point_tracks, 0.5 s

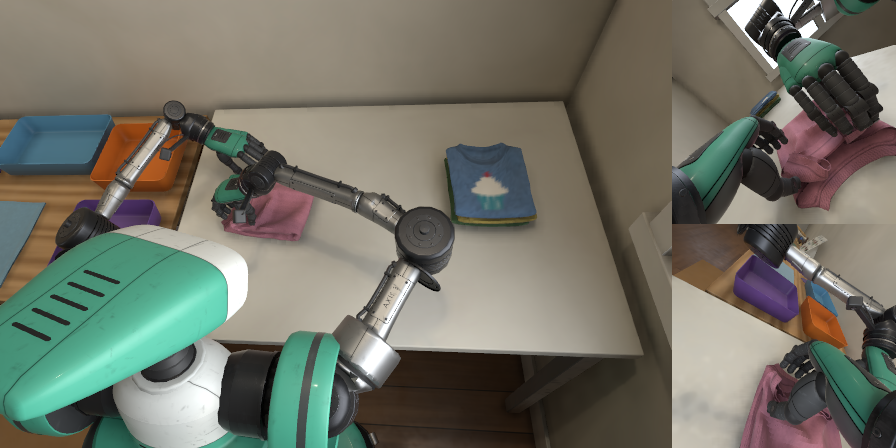R -230 -16 1006, 3 53 85, -94 -27 20, 53, tips 15 13 125, 21 81 125, 4 81 125, -13 78 122, -28 81 110. L -208 -125 1069, 45 59 67, -82 -2 57, 53, tips 15 -13 124, 21 -81 125, 4 -80 125, -12 -79 122, -28 -82 109. Base. Camera 1642, -9 -54 -84
0: (224.5, 185.3, 0.904)
1: (251.1, 220.3, 0.999)
2: (223.1, 212.2, 1.013)
3: (0.015, 0.013, 0.125)
4: (0.021, 0.081, 0.125)
5: (0.004, 0.081, 0.125)
6: (-0.013, 0.078, 0.122)
7: (-0.028, 0.081, 0.110)
10: (221.5, 138.1, 0.988)
11: (241.5, 173.5, 1.089)
12: (262.3, 172.0, 1.048)
13: (0.015, -0.013, 0.124)
14: (0.021, -0.081, 0.125)
15: (0.004, -0.080, 0.125)
16: (-0.012, -0.079, 0.122)
17: (-0.028, -0.082, 0.109)
base: (0.000, 0.000, 0.000)

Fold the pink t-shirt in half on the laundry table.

0: (224.8, 185.9, 0.903)
1: (251.1, 220.4, 0.999)
2: (222.8, 212.4, 1.012)
6: (-0.012, 0.080, 0.122)
7: (-0.027, 0.083, 0.110)
10: (221.2, 137.6, 0.984)
11: (239.9, 172.8, 1.087)
12: (261.5, 171.7, 1.048)
15: (0.004, -0.081, 0.126)
16: (-0.012, -0.081, 0.122)
